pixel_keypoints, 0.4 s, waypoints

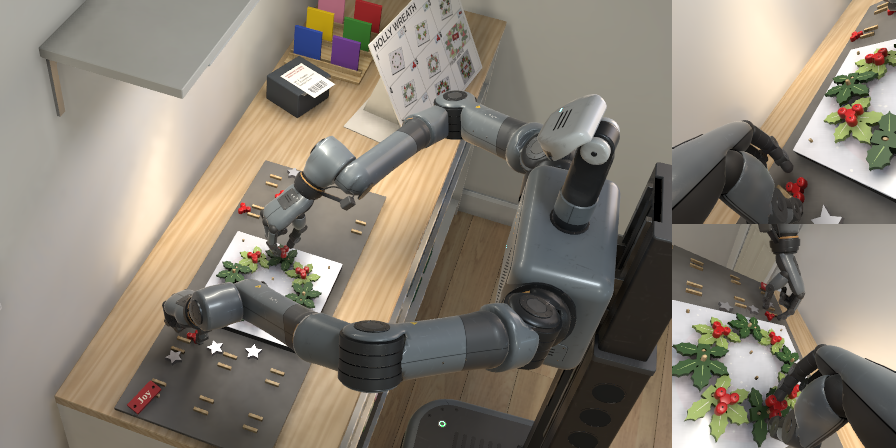R -110 45 1878, -8 68 73, -88 29 -37, 7, tips 16 29 123, 25 61 125, 6 45 63, -14 43 56. L -278 205 1757, -7 68 73, 66 58 -47, 17, tips 17 -23 124, 26 -69 125, 6 -44 75, -13 -40 66. Base. Camera 1486, 7 -68 -73

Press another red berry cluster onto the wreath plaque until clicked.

R448473501450531501441535502t502511496i499488496m500499500r500500500 L354605501363672500350651502t500500500i500500500m500500500r500500499 B500500500
